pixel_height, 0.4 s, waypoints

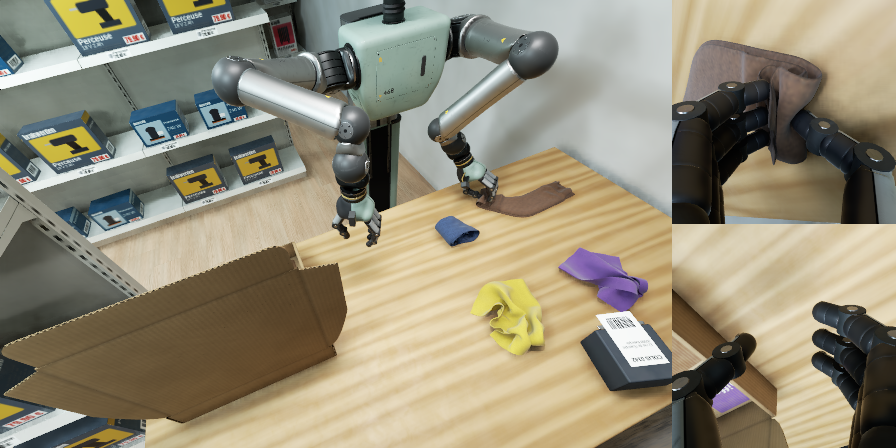R -16 621 507, 0 100 0, 99 0 -16, 45, tips 0 -32 145, 23 31 147, 0 31 147, -23 30 147. L 432 784 772, 52 80 -30, -69 60 40, 16, tips 0 15 142, 23 -18 145, 0 -19 145, -23 -19 145. Base. Camera 805, -9 74 66, 99 12 0

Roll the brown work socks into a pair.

R357233185500500500499t500501500i500499500m500500500r500499500 L484195022495500493492t500496500i500504500m500504500r500503500 B500500500
